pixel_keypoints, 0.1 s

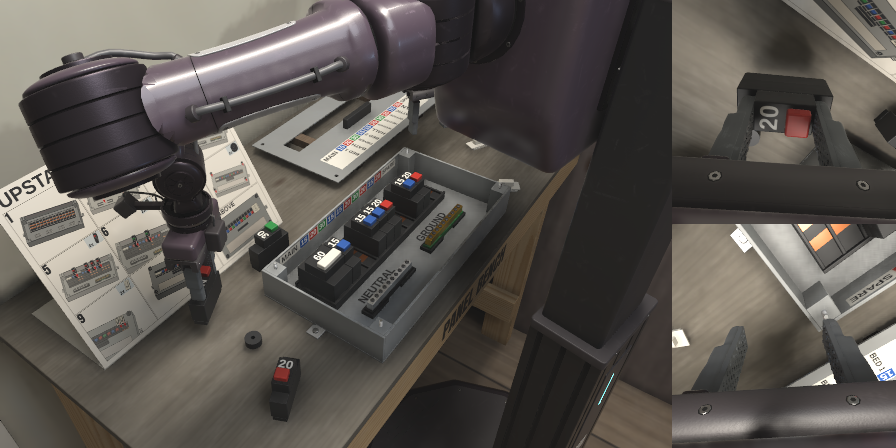R 187 -201 1194, 1 76 65, -93 24 -27, 59. L -203 86 910, 1 76 65, 15 -64 75, 43. Base. Camera 1572, -1 -76 -65

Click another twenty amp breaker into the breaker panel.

R597267500 L365466494389542488367574502 B500500500
